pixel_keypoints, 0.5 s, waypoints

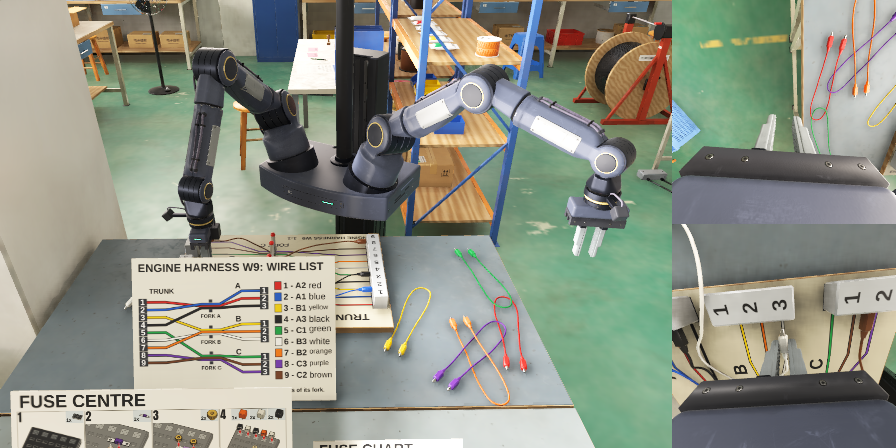R -356 101 1419, 1 85 53, -1 -53 85, 11. L 554 57 1137, 0 85 52, -99 -7 12, 23. Base. Camera 878, 0 -85 -52

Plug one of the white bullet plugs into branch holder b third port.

R361497500367556503368549496 L760467500 B500500500
